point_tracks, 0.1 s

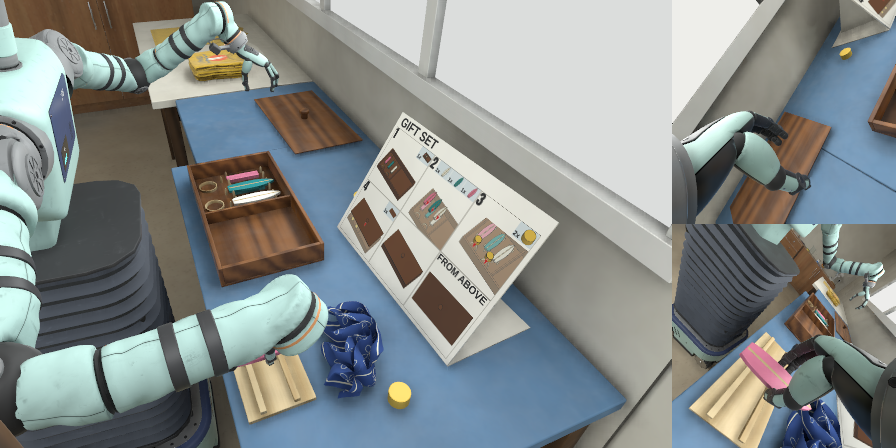R -108 189 702, -2 78 62, -39 -58 72, 30, tips 13 18 104, 18 61 105, 3 61 105. L -213 -380 1277, -2 79 62, -100 1 -5, 56, tips 13 -5 105, 18 -74 105, 3 -74 105. Base. Camera 677, 2 -79 -62
0: (257.9, 292.4, 0.627)
1: (269.4, 359.5, 0.684)
2: (260.2, 334.2, 0.720)
3: (0.013, 0.018, 0.104)
4: (0.018, 0.061, 0.105)
5: (0.003, 0.061, 0.105)
10: (255.0, 42.0, 1.203)
11: (244.9, 86.3, 1.275)
12: (272.3, 86.4, 1.279)
13: (0.013, -0.005, 0.105)
14: (0.018, -0.074, 0.105)
15: (0.003, -0.074, 0.105)
base: (0.000, 0.000, 0.000)

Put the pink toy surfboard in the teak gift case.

0: (255.6, 265.8, 0.647)
1: (265.1, 328.0, 0.712)
2: (258.9, 311.4, 0.737)
3: (0.014, 0.025, 0.104)
4: (0.018, 0.057, 0.104)
5: (0.003, 0.059, 0.104)
10: (255.0, 42.0, 1.203)
11: (244.9, 86.4, 1.275)
12: (272.5, 86.4, 1.279)
13: (0.013, -0.006, 0.104)
15: (0.003, -0.073, 0.105)
